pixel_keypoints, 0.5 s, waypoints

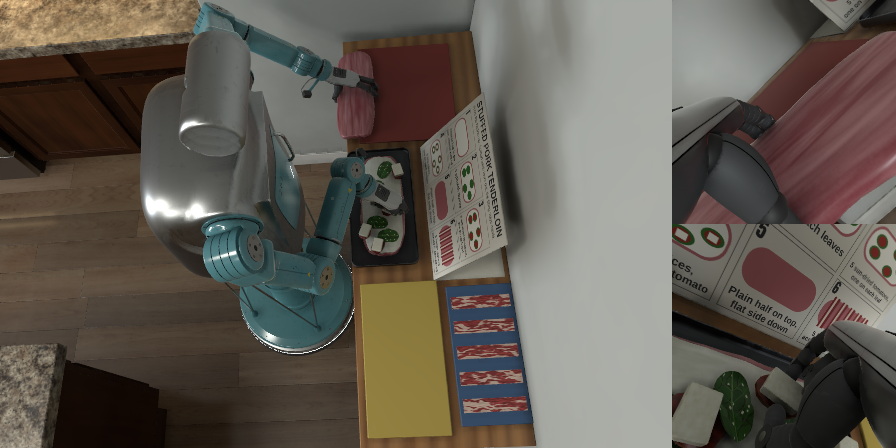R 149 -40 1587, 9 38 92, 91 35 -23, 16, tips 17 25 107, 17 67 108, 7 45 63. L 67 -407 1798, 36 38 85, -93 9 36, 96, tips 16 21 118, 22 -111 121, 2 -107 122. Base. Camera 2367, -9 -38 -92

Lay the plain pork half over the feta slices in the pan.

R551453496547479494555481497t500506497i501494498m500500500 L507275499503314499537305499t498495501i500503501m500513501 B500500500
